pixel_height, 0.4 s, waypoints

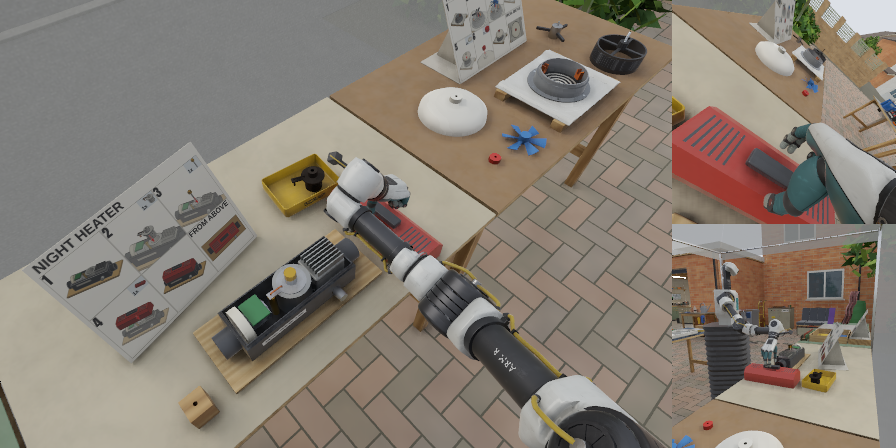R 109 824 663, 0 100 0, 74 0 67, 68, tips 15 5 124, 24 87 125, 6 88 125, -10 40 66, -21 39 60. Base. Camera 931, -1 80 60, 100 1 0

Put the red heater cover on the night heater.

R382210094500501500477t500513500i500489500m500489500r500500499l500500500 B500501500
